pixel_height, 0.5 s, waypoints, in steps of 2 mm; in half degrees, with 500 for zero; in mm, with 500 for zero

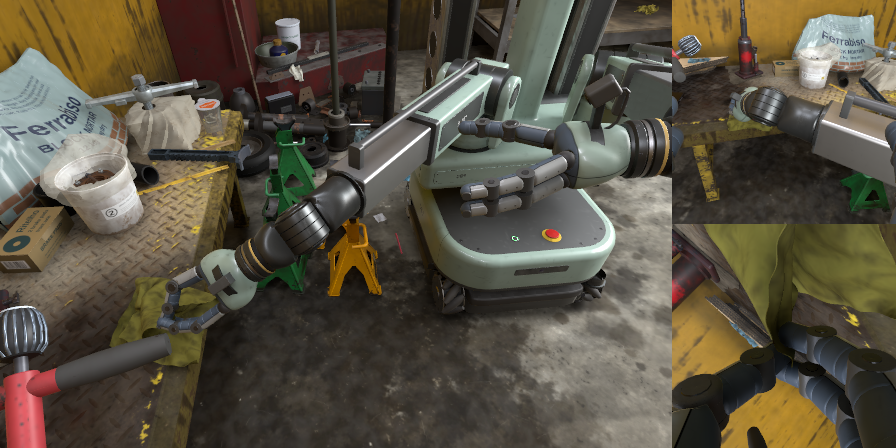R -269 500 343, -84 48 -26, 54 66 -52, 0, tips 0 -3 146, 12 5 148, -12 -1 146. L 147 265 388, -96 18 20, 20 0 98, 126, tips 0 75 145, 12 -74 147, -12 -74 147. Camera 1024, -3 68 73, 100 4 0

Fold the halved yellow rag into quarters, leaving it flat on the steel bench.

R186315266501482497501t500514493i500487494m500492496 L472159380
